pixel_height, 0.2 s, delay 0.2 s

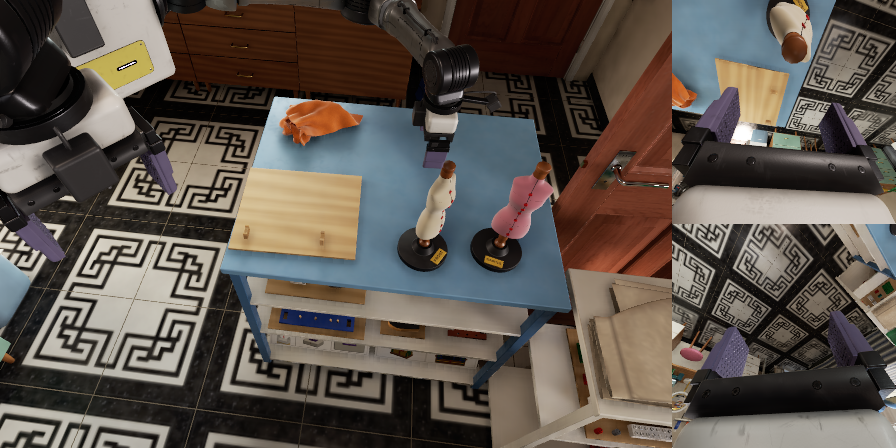R -197 300 231, 0 100 0, 73 0 68, 94. L 199 628 642, 1 100 0, -6 0 -100, 94. Base. Camera 1029, 1 82 58, 100 -1 0

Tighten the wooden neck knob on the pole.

R103203729 L410137408500500501500 B500500500
